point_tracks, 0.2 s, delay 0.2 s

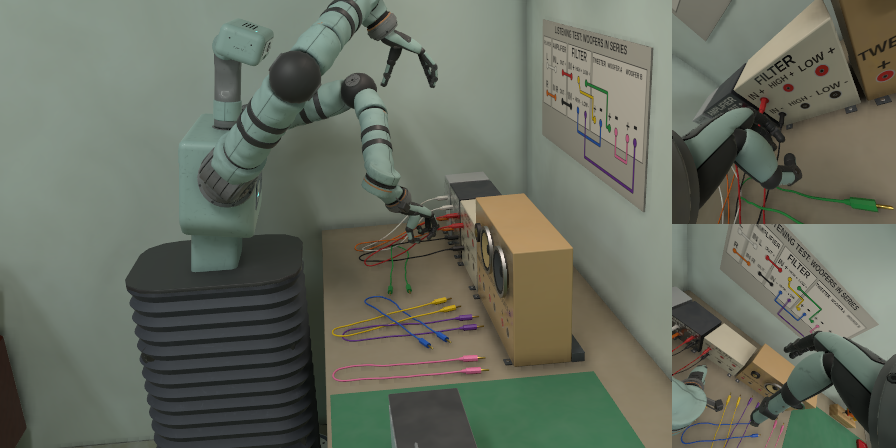R 151 -298 1591, 3 90 43, 100 -1 -5, 81, tips 13 -10 103, 18 89 104, 3 90 105. L 211 44 1831, 12 95 28, -82 25 -51, 11, tips 14 -23 90, 14 -56 91, 5 -36 62. Base. Camera 1562, -9 -94 -33
0: (407.7, 22.6, 1.539)
1: (383.0, 81.3, 1.593)
2: (431.2, 80.4, 1.588)
3: (0.013, -0.010, 0.103)
4: (0.018, 0.089, 0.104)
5: (0.003, 0.090, 0.105)
10: (418.1, 193.5, 1.797)
11: (417.7, 243.1, 1.823)
12: (427.5, 239.7, 1.838)
13: (0.014, -0.023, 0.090)
14: (0.014, -0.056, 0.091)
15: (0.005, -0.036, 0.062)
base: (0.000, 0.000, 0.000)

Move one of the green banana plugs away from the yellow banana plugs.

0: (407.9, 22.7, 1.539)
1: (383.1, 81.3, 1.593)
2: (431.3, 80.4, 1.588)
10: (414.5, 205.2, 1.774)
11: (409.9, 253.0, 1.815)
12: (421.7, 250.5, 1.824)
